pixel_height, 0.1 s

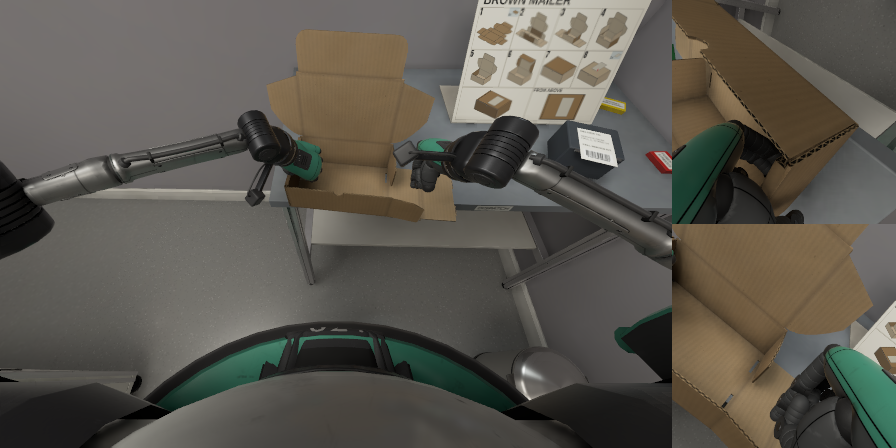R 161 403 327, -6 100 3, -1 -3 100, 0, tips 21 44 80, 17 48 124, 6 44 74, -10 40 66, -22 39 60. L -95 483 434, -30 74 60, -91 -41 5, 21, tips 12 -22 123, 24 -59 125, 7 -57 125, -10 -41 62, -22 -40 56. Base. Head 0 57. Camera 514, 0 87 50, 100 0 0

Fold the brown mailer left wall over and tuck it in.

R424189105496516502500t500500500i499501501m500500500r500500500 L297173015503499501485t503495500i499504499m500503499r500500500l500500500 B500500500
